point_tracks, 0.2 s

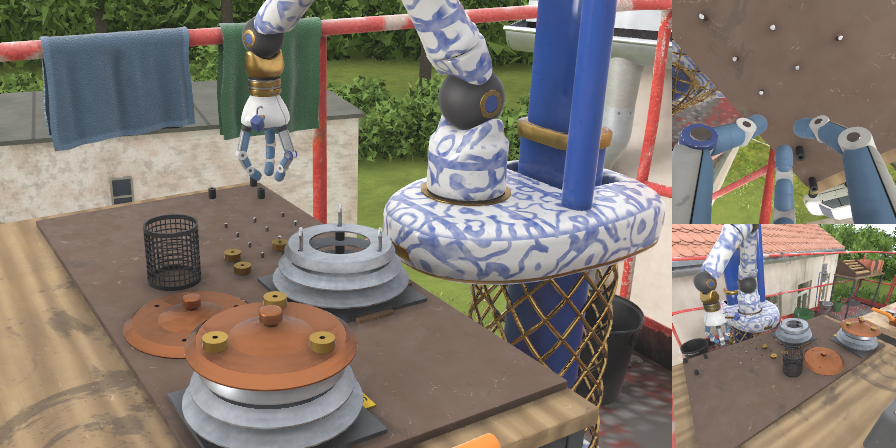R -130 -98 1550, 0 94 35, -83 -20 53, 28, tips 0 -27 146, 17 10 145, -17 10 145. Base. Camera 1361, 0 -93 -36
0: (264.3, 108.2, 1.509)
1: (276.3, 173.0, 1.538)
2: (256.5, 168.9, 1.563)
3: (0.000, -0.027, 0.146)
4: (0.017, 0.010, 0.145)
5: (-0.017, 0.010, 0.145)
base: (0.000, 0.000, 0.000)

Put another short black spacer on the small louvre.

0: (260.9, 108.0, 1.556)
1: (271.8, 170.7, 1.587)
2: (253.0, 167.0, 1.609)
3: (0.000, -0.024, 0.146)
4: (0.018, 0.010, 0.146)
5: (-0.018, 0.010, 0.146)
